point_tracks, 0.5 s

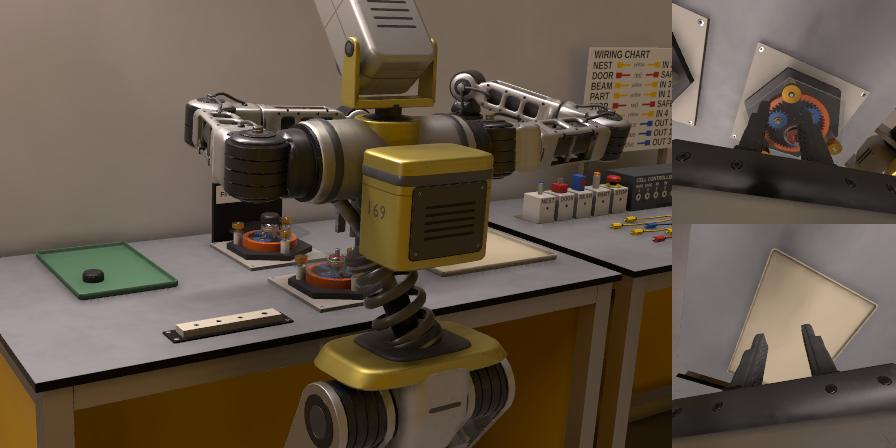R 259 -77 1899, -4 97 25, -94 -12 33, 40. L 23 8 1786, -4 97 25, 66 21 -72, 32. Base. Camera 1409, 4 -97 -25
0: (463.8, 128.3, 1.869)
1: (473.9, 187.3, 1.890)
2: (445.6, 184.3, 1.909)
10: (349.3, 166.8, 1.756)
11: (355.6, 230.2, 1.767)
12: (337.7, 224.4, 1.804)
base: (0.000, 0.000, 0.000)

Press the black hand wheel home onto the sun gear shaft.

0: (463.5, 128.1, 1.869)
1: (473.6, 187.1, 1.889)
2: (445.3, 184.1, 1.909)
10: (293.5, 160.7, 1.739)
11: (307.4, 224.6, 1.753)
12: (276.3, 219.2, 1.784)
